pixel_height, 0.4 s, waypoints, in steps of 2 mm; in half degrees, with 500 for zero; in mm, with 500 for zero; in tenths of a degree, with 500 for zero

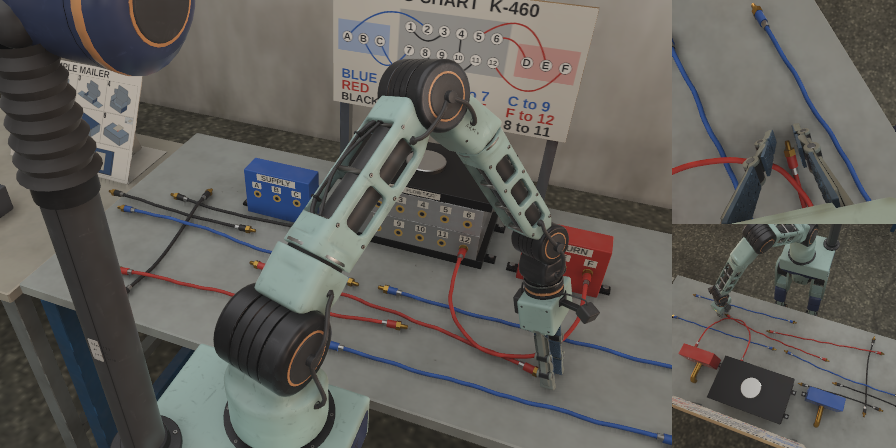R 391 905 749, 22 96 -16, -58 -1 -82, 31. Base. Camera 1782, 0 61 80, 100 0 0

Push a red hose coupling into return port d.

R532362437500499500500 B500500500
